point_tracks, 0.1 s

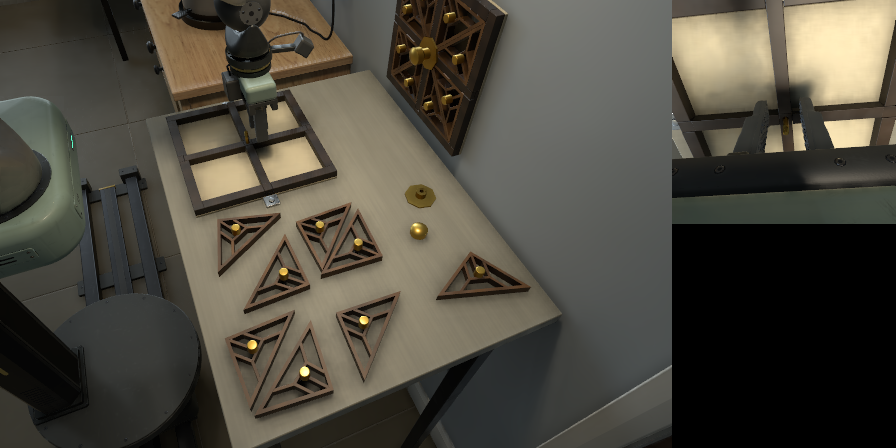R -137 -170 809, -3 62 79, 39 73 -56, 30. Camera 1403, 4 -62 -79
0: (249.8, 66.5, 0.714)
1: (253.4, 118.2, 0.823)
2: (261.8, 135.5, 0.795)

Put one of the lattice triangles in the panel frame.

0: (249.3, 61.4, 0.689)
1: (253.4, 115.4, 0.798)
2: (261.4, 133.3, 0.770)
